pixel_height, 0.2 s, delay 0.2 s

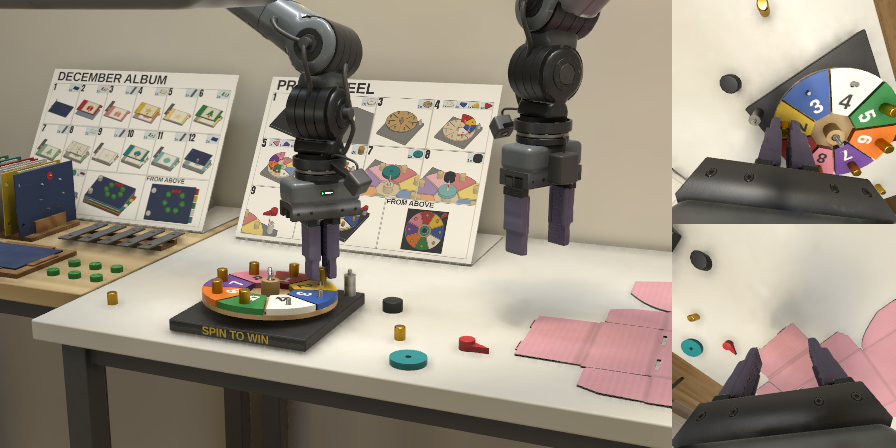R 252 309 1140, 0 100 0, 81 0 58, 66. L -22 362 1192, 0 100 0, -92 0 -38, 13. Base. Camera 421, 0 24 97, 100 1 0

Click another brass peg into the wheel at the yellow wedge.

R537238112 L321277045500500500487 B500500500
